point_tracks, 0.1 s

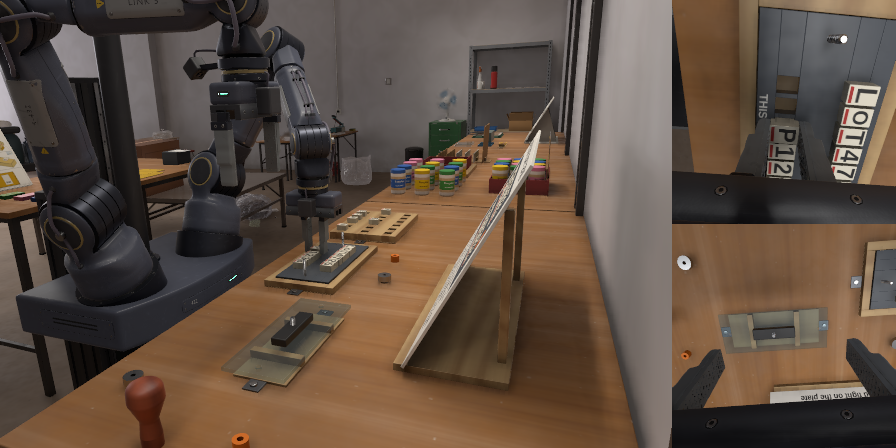R -119 -78 713, 4 96 26, 37 -26 89, 110. L -42 50 1069, 4 96 26, 92 7 -38, 24. Base. Camera 361, -4 -96 -26
0: (244.5, 81.7, 0.681)
1: (226.0, 176.6, 0.654)
2: (273.4, 162.1, 0.771)
10: (312.4, 191.4, 1.038)
11: (324.6, 247.0, 1.061)
12: (306.1, 245.2, 1.078)
base: (0.000, 0.000, 0.000)

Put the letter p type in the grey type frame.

0: (244.4, 81.8, 0.681)
1: (225.9, 176.6, 0.654)
2: (273.4, 162.1, 0.770)
10: (312.6, 193.9, 1.040)
11: (327.2, 249.6, 1.061)
12: (303.7, 247.3, 1.082)
